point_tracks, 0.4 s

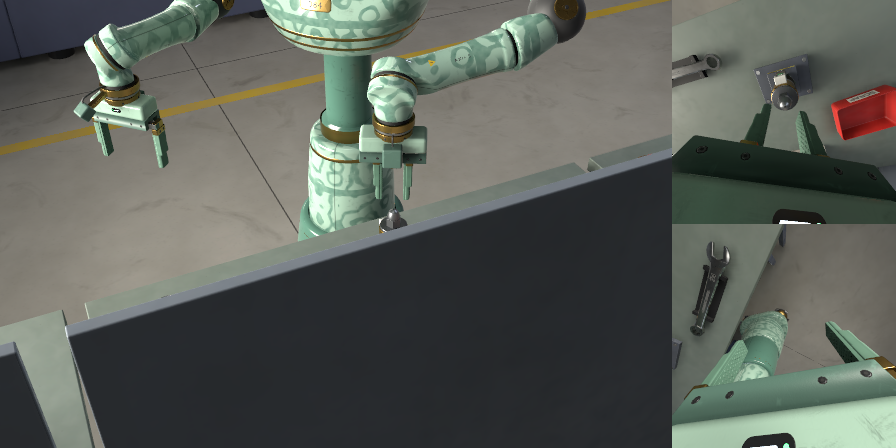R -373 -130 1540, 4 79 62, -92 -21 32, 110. L 99 -57 1441, 3 78 62, 99 3 -10, 36. Base. Camera 1927, -4 -79 -62
0: (121.5, 96.1, 1.466)
1: (164.1, 159.4, 1.519)
2: (104.9, 146.6, 1.561)
10: (392.5, 131.1, 1.366)
11: (407.9, 190.5, 1.438)
12: (375.7, 189.5, 1.443)
base: (0.000, 0.000, 0.000)

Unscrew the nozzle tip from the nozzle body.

0: (121.3, 96.1, 1.466)
1: (163.9, 159.4, 1.519)
2: (104.7, 146.6, 1.561)
10: (394.3, 132.6, 1.367)
11: (409.7, 192.4, 1.437)
12: (377.5, 190.4, 1.445)
